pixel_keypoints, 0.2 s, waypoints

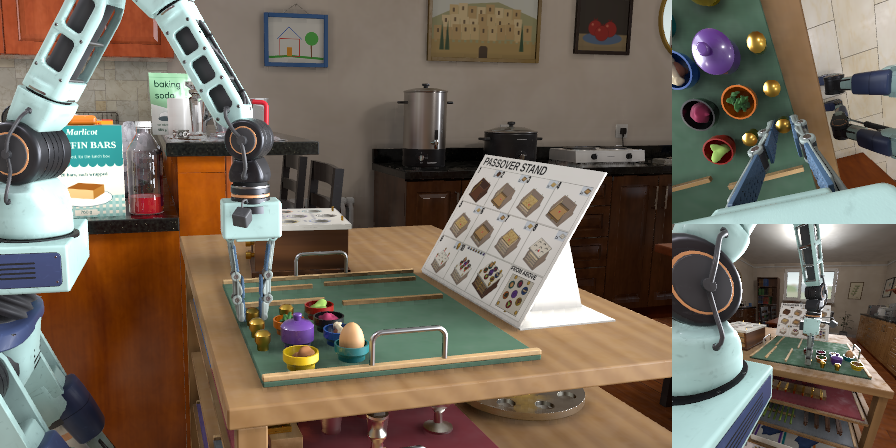R -141 140 1150, -1 99 17, -97 3 -22, 23. Base. Camera 376, 1 -98 -17

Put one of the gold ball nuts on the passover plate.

R415486513421588512410590513 B500500500
